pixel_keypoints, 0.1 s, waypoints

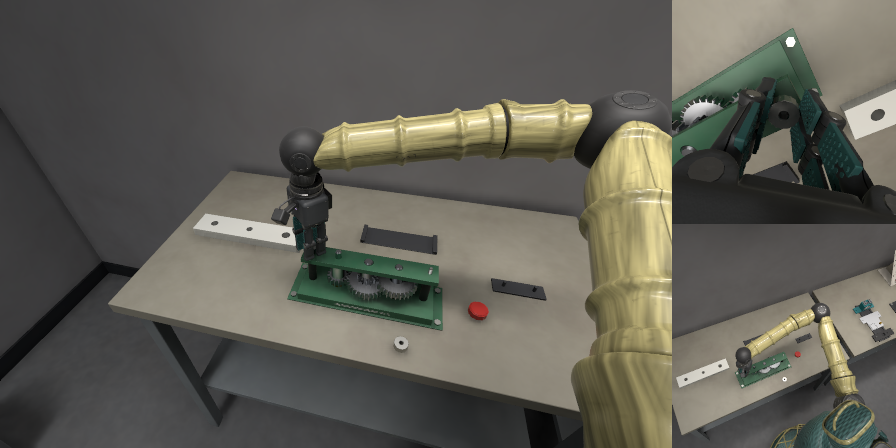R -57 47 735, 0 76 65, -52 -55 65, 27. Base. Head -14 40. Camera 647, 0 -76 -65

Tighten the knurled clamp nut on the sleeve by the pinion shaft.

R472465500476534511474526489 B500500500 E500500
